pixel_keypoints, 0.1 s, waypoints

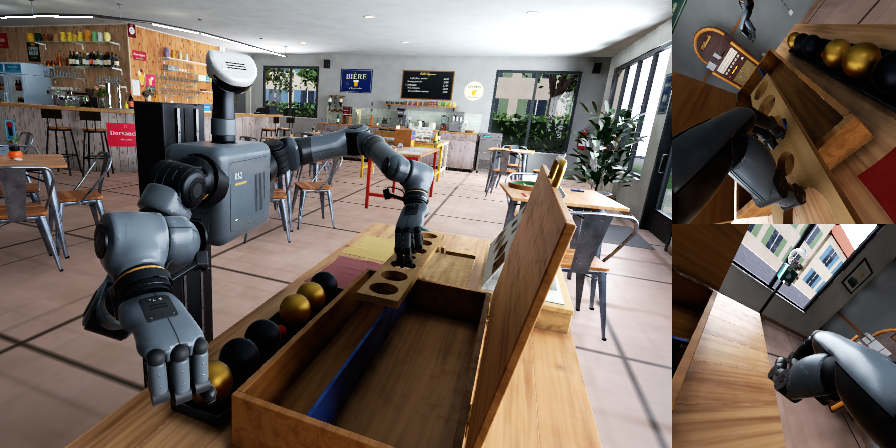R -170 211 487, 9 99 7, 61 0 -79, 0, tips 37 63 103, 25 43 64, 6 40 65, -13 37 60. L 186 84 1079, 13 97 18, 39 -22 90, 61, tips 17 -5 124, 27 -83 125, 6 -83 125, -13 -42 57. Base. Camera 495, 6 -96 -26

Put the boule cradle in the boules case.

R339620499348769499354778499t499503499i500500501m500500500r500500500 L547490420556557418549571425t502474498i499514498m500513497r500501500 B500500500
